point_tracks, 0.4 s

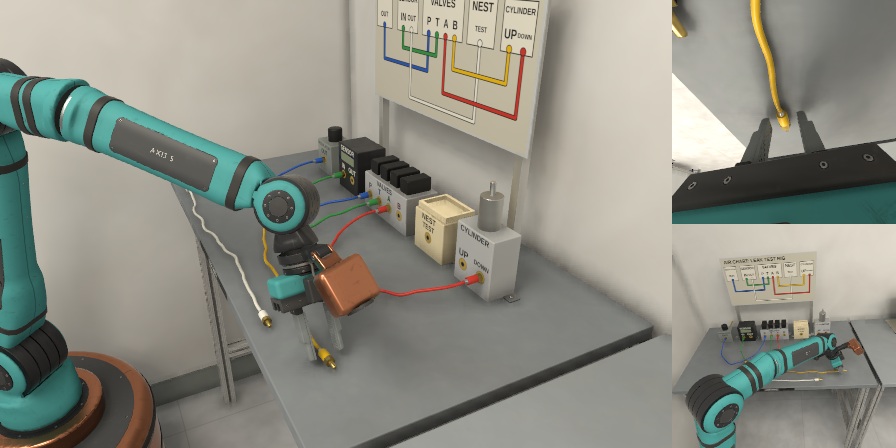R -19 186 821, 24 97 8, 88 -25 41, 36. Camera 558, -4 -89 -45
0: (303.5, 269.5, 0.811)
1: (306.2, 351.9, 0.809)
2: (338.9, 339.2, 0.832)

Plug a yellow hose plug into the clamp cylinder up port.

0: (303.5, 272.3, 0.814)
1: (306.0, 354.4, 0.812)
2: (338.7, 341.8, 0.835)
